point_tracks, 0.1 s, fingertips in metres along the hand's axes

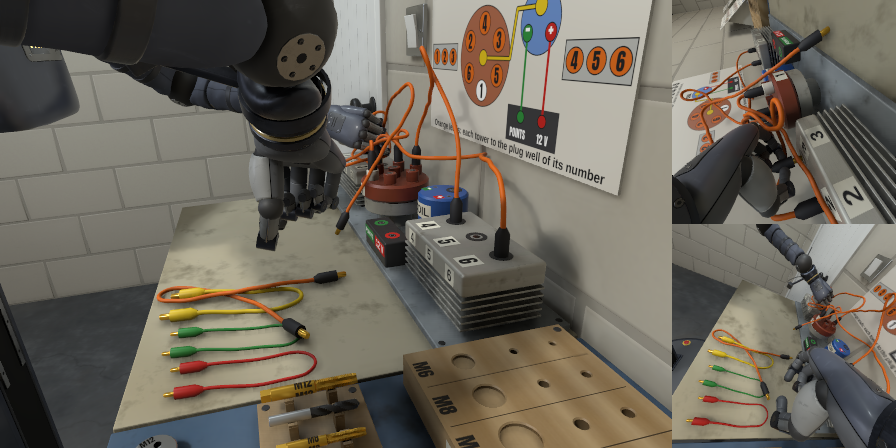R -58 15 446, -11 91 39, 13 -38 92, 12, tips 17 28 106, 17 66 108, 7 43 74, -10 40 66, -21 39 60. L 100 -148 904, 85 25 46, -37 -32 87, 2, tips 17 -34 106, 19 -58 108, 7 -45 62, -10 -43 56, -22 -42 51. Base. Camera 321, -6 -93 -37
0: (284.4, 116.5, 0.399)
1: (272.1, 245.1, 0.432)
2: (280.2, 232.0, 0.461)
3 thumb: (0.017, 0.028, 0.106)
4 index: (0.017, 0.066, 0.108)
5 middle: (0.007, 0.043, 0.074)
6 ring: (-0.010, 0.040, 0.066)
7 little: (-0.021, 0.039, 0.060)
10: (333.9, 128.6, 0.849)
11: (382.3, 148.4, 0.914)
12: (387.5, 150.3, 0.894)
13 thumb: (0.017, -0.034, 0.106)
14 index: (0.019, -0.058, 0.108)
15 middle: (0.007, -0.045, 0.062)
16 ring: (-0.010, -0.043, 0.056)
17 little: (-0.022, -0.042, 0.051)
base: (0.000, 0.000, 0.000)

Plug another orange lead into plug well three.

0: (284.5, 116.6, 0.399)
1: (272.2, 245.2, 0.432)
2: (280.3, 232.1, 0.461)
5 middle: (0.007, 0.044, 0.074)
6 ring: (-0.010, 0.040, 0.067)
10: (333.6, 130.9, 0.850)
11: (382.2, 150.5, 0.914)
12: (386.9, 152.3, 0.897)
13 thumb: (0.021, -0.057, 0.091)
14 index: (0.023, -0.035, 0.092)
15 middle: (0.007, -0.045, 0.063)
17 little: (-0.021, -0.041, 0.052)
